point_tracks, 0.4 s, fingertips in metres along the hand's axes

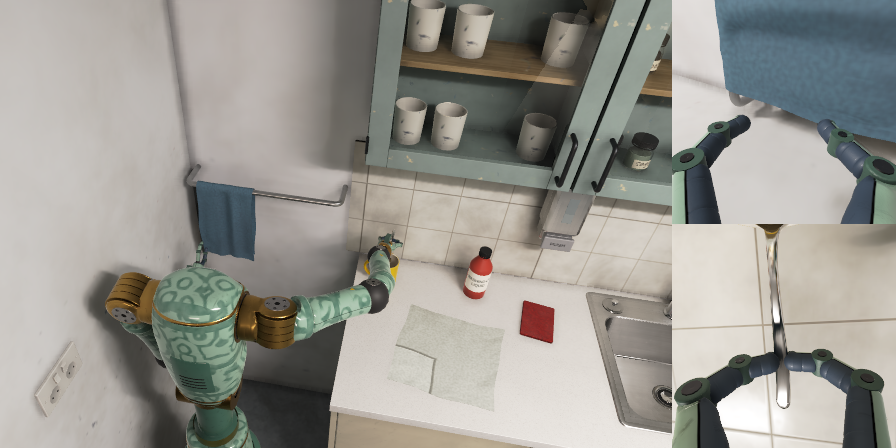R 181 48 1742, 32 -28 91, -93 -27 24, 2, tips 0 -8 84, 0 5 85. L -425 75 1735, 14 -90 40, 3 41 91, 40, tips 0 26 96, 0 -25 97. Camera 1307, 5 -77 -64
0: (382.0, 250.0, 1.634)
1: (394.2, 238.7, 1.740)
2: (387.6, 236.8, 1.745)
3 thumb: (0.000, -0.008, 0.084)
4 index: (0.000, 0.005, 0.085)
10: (193.6, 281.5, 1.687)
11: (205.2, 249.6, 1.763)
12: (200.4, 242.7, 1.708)
13 thumb: (0.000, 0.026, 0.096)
14 index: (0.000, -0.025, 0.097)

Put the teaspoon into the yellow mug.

0: (380.4, 261.3, 1.665)
1: (392.1, 249.5, 1.771)
2: (386.3, 247.8, 1.776)
3 thumb: (0.000, -0.003, 0.081)
4 index: (0.000, 0.000, 0.083)
10: (193.6, 281.5, 1.687)
11: (205.2, 249.6, 1.763)
12: (200.4, 242.6, 1.708)
14 index: (0.000, -0.026, 0.097)
